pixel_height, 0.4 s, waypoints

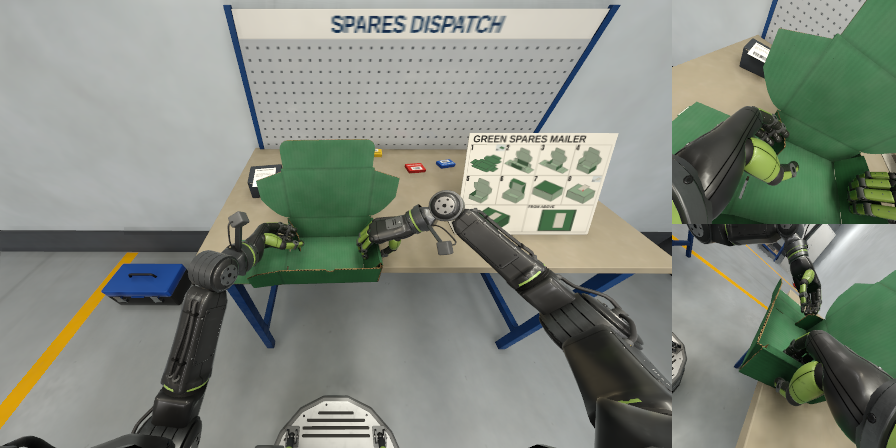R 102 491 370, -19 98 2, -98 -19 6, 20, tips 13 33 122, 21 66 124, 4 68 124, -12 69 121, -27 68 110. L -108 445 395, 81 47 35, 47 -15 -87, 40, tips 15 -19 124, 21 -74 126, 4 -75 125, -12 -75 122, -28 -77 109. Base. Head 0 45. Camera 533, 0 71 71, 100 0 0

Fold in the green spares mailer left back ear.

R373257032499500500485t506533483i499481493m500490497r500494498l500499500 L307230085500491499499t500500501i500499500m500500500r500499499l500500500 B500500500
